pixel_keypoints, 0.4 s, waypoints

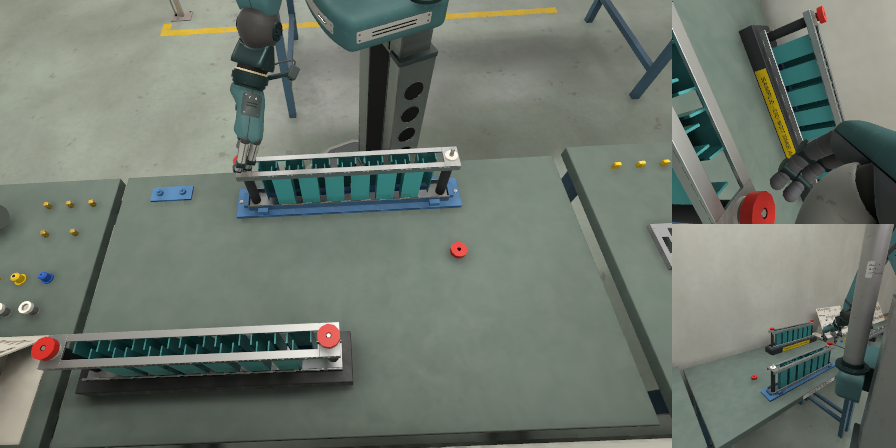R -191 -139 782, -42 51 75, 13 85 -50, 43, tips 15 18 125, 24 76 125, 7 76 126. Base. Camera 773, -4 -50 -86

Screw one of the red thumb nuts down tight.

R421341519407384519407424516t500500500i500500500m500500500 B500500500
